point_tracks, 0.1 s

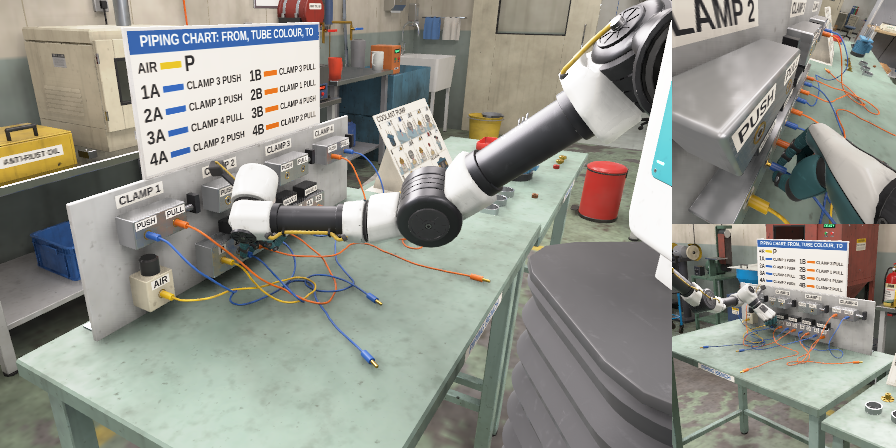R -183 57 1084, -42 78 46, 48 -24 84, 1, tips 16 35 124, 16 58 126, 7 45 63, -10 43 55, -22 42 51. Base. Camera 528, 1 -92 -38
0: (268.2, 204.5, 1.028)
1: (244.4, 251.8, 1.075)
2: (250.6, 249.0, 1.092)
3: (0.016, 0.035, 0.124)
4: (0.016, 0.058, 0.126)
5: (0.007, 0.045, 0.063)
6: (-0.010, 0.043, 0.055)
7: (-0.022, 0.042, 0.051)
base: (0.000, 0.000, 0.000)

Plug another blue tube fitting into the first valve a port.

0: (268.1, 204.6, 1.029)
1: (243.8, 252.0, 1.074)
2: (250.9, 248.9, 1.094)
3: (0.016, 0.032, 0.124)
4: (0.017, 0.061, 0.126)
6: (-0.010, 0.043, 0.056)
7: (-0.021, 0.042, 0.051)
